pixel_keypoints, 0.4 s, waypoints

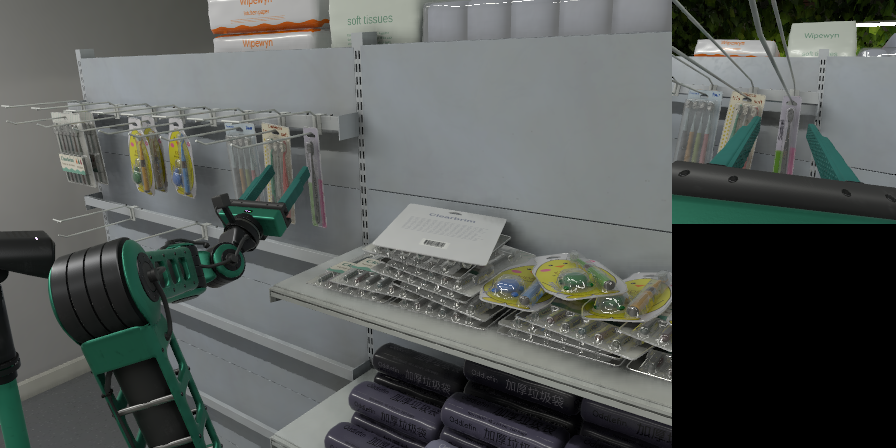R -102 -105 1307, 38 -66 65, 89 8 -44, 74. Camera 464, -6 -96 -29

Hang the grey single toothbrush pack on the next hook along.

R455456563461405558498407558
